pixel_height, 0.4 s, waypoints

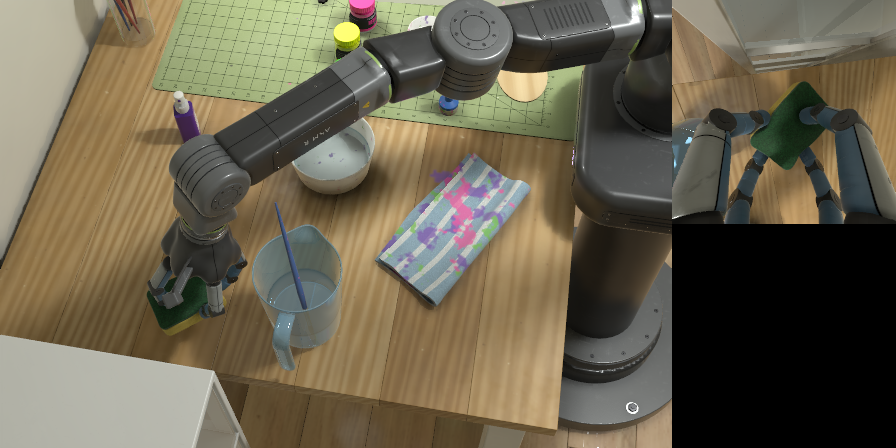R -257 1137 560, -24 97 -11, -45 -1 89, 52, tips 0 -33 147, 36 0 147, 1 36 147, -35 -1 147. Camera 1226, -5 86 50, 100 6 0

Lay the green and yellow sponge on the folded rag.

R219204121499498500485t500503500i499500499m500495499r504500499
